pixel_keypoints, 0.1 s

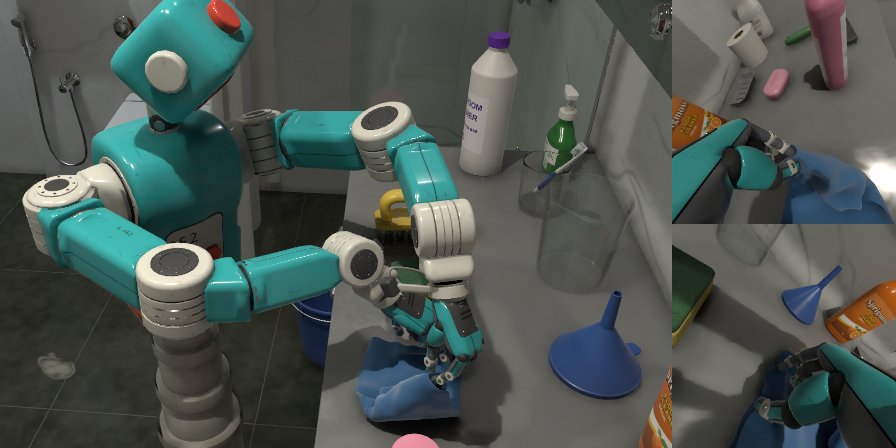R 106 144 875, 6 70 71, 97 13 -21, 21, tips 10 9 82, 10 52 83, 4 29 49, -6 27 43, -14 26 40. L 107 165 729, -34 79 52, -63 -60 50, 0, tips 8 -26 81, 11 -36 82, 4 -30 42, -6 -28 37, -14 -28 34. Camera 654, 1 -82 -58

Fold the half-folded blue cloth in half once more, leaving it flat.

R585571503565657499593663503t500500500i500500500m500501499r500500499l500500500 Lt504487495i501510496m500500500r500500500l500500500
